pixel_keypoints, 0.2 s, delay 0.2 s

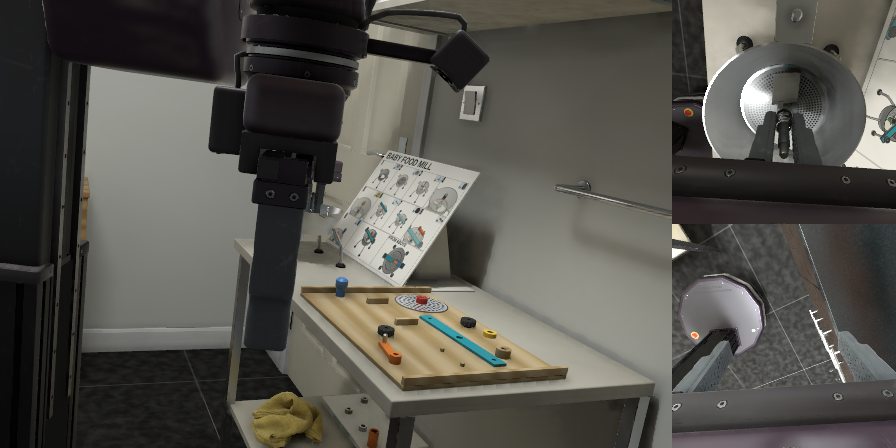R -36 39 371, -13 97 18, 3 19 -98, 110. L -58 -33 1459, -14 97 18, 90 4 44, 16. Base. Camera 360, 13 -97 -18

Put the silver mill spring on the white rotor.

R463290500 L481404500484481503464480498 B500500500
